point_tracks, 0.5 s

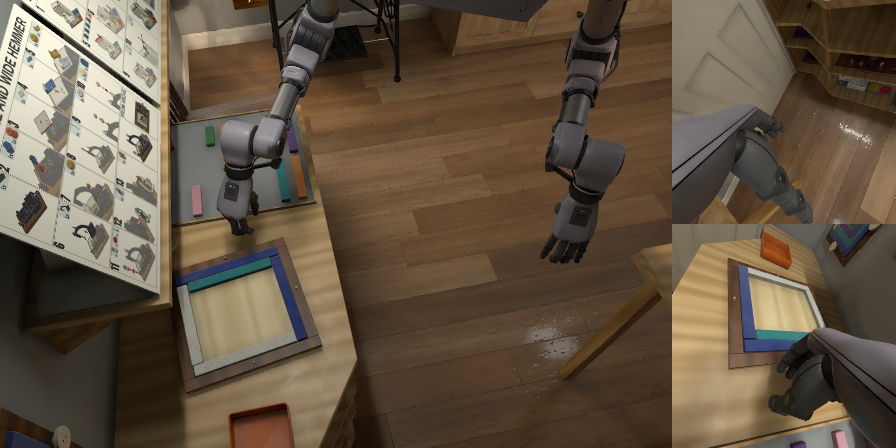R -206 -9 1245, 12 42 90, -32 87 -36, 32, tips 14 23 125, 23 70 125, 5 70 125, -11 40 66, -27 38 59. L 489 17 1147, 14 22 96, 28 -94 17, 96, tips 15 12 123, 26 -105 124, 5 -106 125, -16 -106 122, -40 -102 103. Base. Camera 1881, -3 -57 -82
0: (236.0, 196.6, 1.137)
1: (254.3, 210.1, 1.255)
2: (246.1, 228.8, 1.236)
3: (0.014, 0.023, 0.125)
4: (0.023, 0.070, 0.125)
5: (0.005, 0.070, 0.125)
6: (-0.011, 0.040, 0.066)
7: (-0.027, 0.038, 0.059)
10: (568.9, 218.1, 1.031)
11: (558.2, 206.1, 1.157)
12: (547.7, 255.1, 1.137)
13: (0.015, 0.012, 0.123)
14: (0.026, -0.105, 0.124)
15: (0.005, -0.106, 0.125)
16: (-0.016, -0.106, 0.122)
17: (-0.040, -0.102, 0.103)
base: (0.000, 0.000, 0.000)

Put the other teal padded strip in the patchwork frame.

0: (248.5, 169.8, 1.179)
1: (268.5, 190.7, 1.291)
2: (254.2, 204.9, 1.275)
3: (0.015, 0.023, 0.125)
4: (0.022, 0.070, 0.125)
5: (0.005, 0.071, 0.126)
6: (-0.011, 0.040, 0.065)
10: (568.9, 218.1, 1.031)
11: (558.2, 206.2, 1.157)
12: (547.7, 255.2, 1.137)
